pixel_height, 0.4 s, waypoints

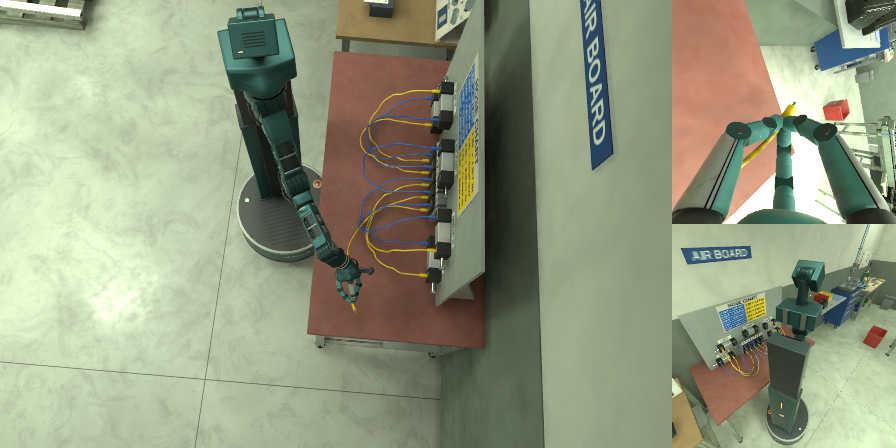R 114 1977 335, 18 63 -76, -77 -39 -51, 0, tips 0 -9 153, 5 3 152, -9 5 154. Base. Camera 2122, 3 95 30, 100 -3 0

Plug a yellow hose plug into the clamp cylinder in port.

R347258172498475499499t500508496i494496496m511494494 B500500500
